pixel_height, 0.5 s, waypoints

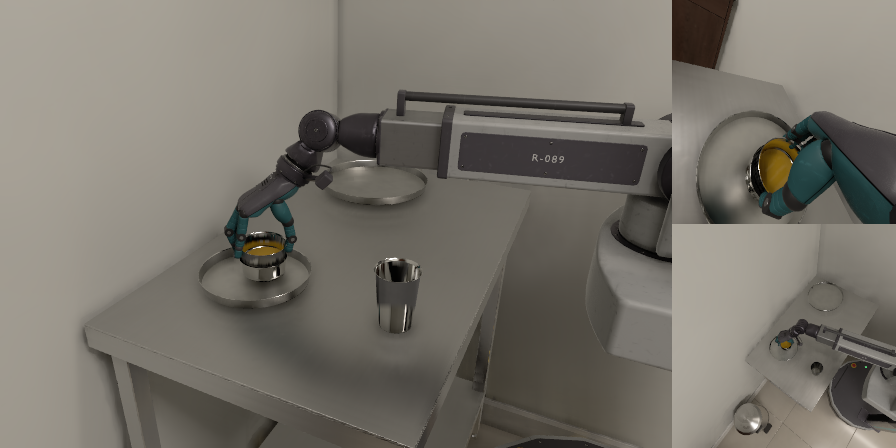R -129 458 847, -1 100 0, -97 -1 -24, 74, tips 15 2 123, 21 91 122, 4 90 123, -13 87 120, -28 85 105. Camera 519, 0 44 90, 100 0 0

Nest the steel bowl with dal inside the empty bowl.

R261249058500500500485t501538493i498481501m501488499r501495500l500500500
